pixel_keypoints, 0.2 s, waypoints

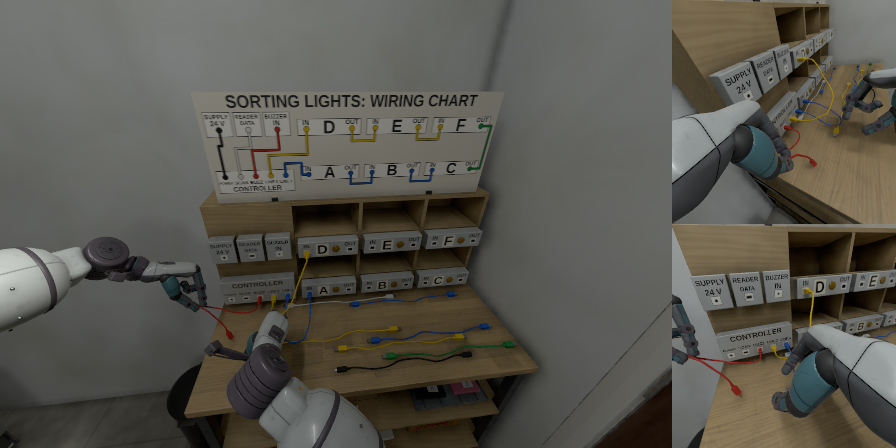R -209 307 665, -50 51 70, 42 -56 71, 20, tips 21 29 153, 23 86 155, 8 54 93. L -404 230 719, 31 90 31, -62 44 -65, 0, tips 23 -48 154, 26 -68 156, 9 -56 79. Base. Head 0 29. Camera 695, 0 -88 -48

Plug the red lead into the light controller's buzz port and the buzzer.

R425656530408673537417658526t500500500i500501500m499500500 L341564500t500486495i502516494m500500500 B500500500
